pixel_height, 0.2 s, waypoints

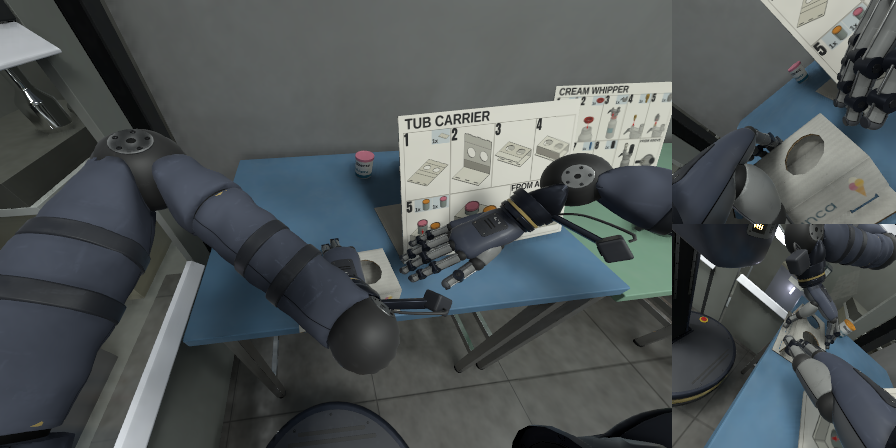R 228 386 248, -2 100 0, -99 -2 -14, 28, tips 55 104 74, 27 144 97, 4 150 105, -18 145 97, -40 123 85. L 16 407 249, -5 96 29, 16 29 -94, 96, tips 15 20 118, 21 -106 124, 4 -106 125, -12 -102 122, -28 -102 104. Base. Camera 437, 0 71 70, 100 0 0

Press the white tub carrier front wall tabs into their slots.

R444276049500500500502i500500500m500503497r500500500 L342280024503500502499t500497501i501504501m500500500r500501501l501499500 B500500500
